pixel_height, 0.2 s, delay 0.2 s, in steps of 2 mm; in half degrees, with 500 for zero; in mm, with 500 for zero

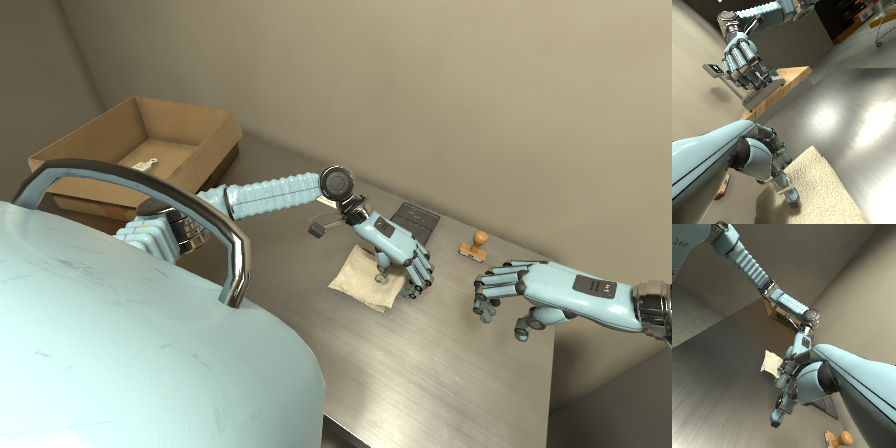R 298 419 254, 0 100 0, -76 0 65, 34, tips 16 64 127, 25 114 127, 7 114 127, -12 115 122, -28 117 106. L 167 532 404, 3 100 -1, -88 3 47, 45, tips 16 -59 127, 24 -120 128, 7 -121 128, -12 -121 123, -28 -124 106. Camera 1462, 6 68 73, 100 -9 0

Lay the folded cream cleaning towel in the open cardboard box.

R505322521500500500501t500499500i500500500m500500500r500500500l500500500 L392283463500500500501t500501501i500500500m500500500r500500500l500500500
